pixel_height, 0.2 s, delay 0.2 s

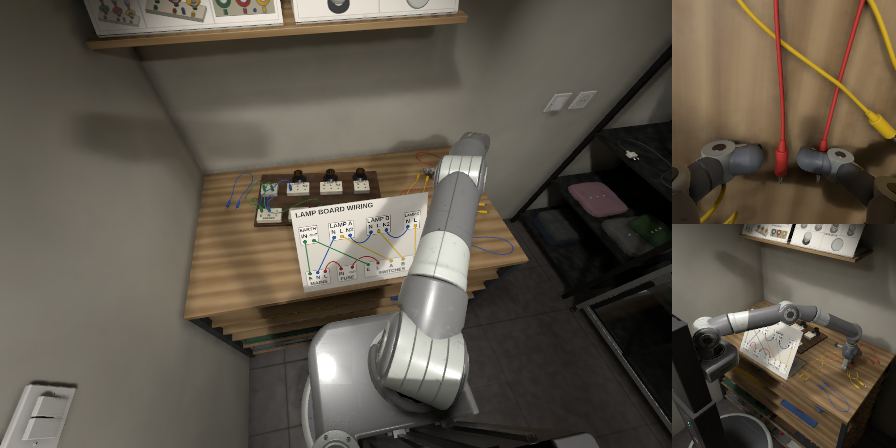R 462 869 773, -3 99 12, -25 -12 96, 28, tips 0 -30 157, 30 125 157, 0 21 160, -30 125 157. Base. Head -9 55. Camera 875, 0 82 57, 100 0 0

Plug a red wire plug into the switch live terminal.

R441192005500500500491t500507500i500500500m500498501r500500500 B500500500
